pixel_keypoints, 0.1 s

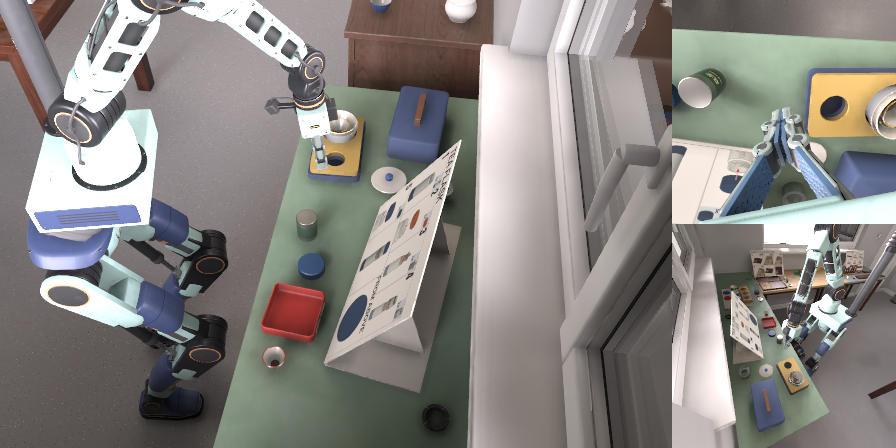R -33 -141 1442, 11 61 79, -15 -77 62, 0. Base. Camera 1152, 0 -62 -78

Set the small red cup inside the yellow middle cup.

R470373476479436477479427477 B500500500
